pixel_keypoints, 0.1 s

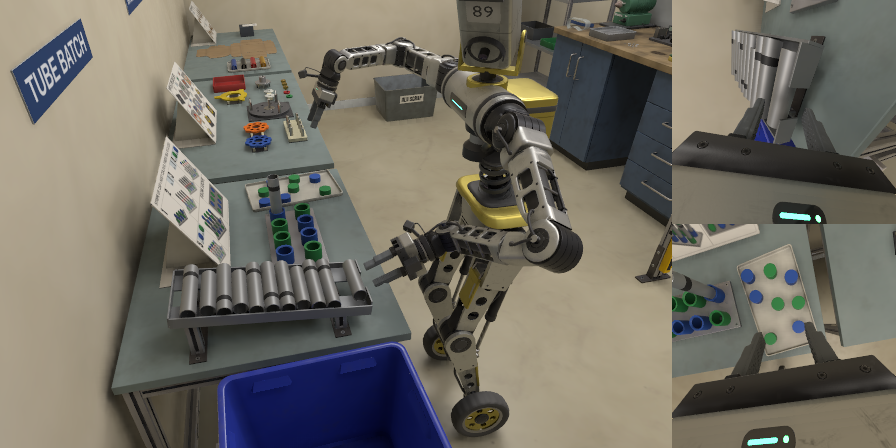R -79 -348 1604, -37 82 44, -20 -53 82, 56. L 94 124 1175, -89 45 7, 40 71 57, 53. Base. Camera 1665, -4 -83 -55

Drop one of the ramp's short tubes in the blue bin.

R489295500 L575544500537590500526561500 B500500500
